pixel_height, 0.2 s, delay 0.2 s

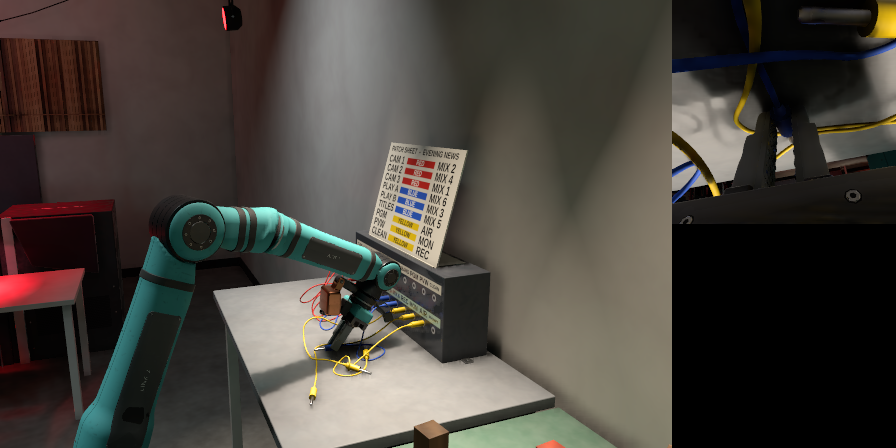R -10 585 1300, -55 81 -19, 33 0 -95, 14. Camera 604, 0 20 98, 100 1 0

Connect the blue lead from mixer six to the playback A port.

R331318089502516494486
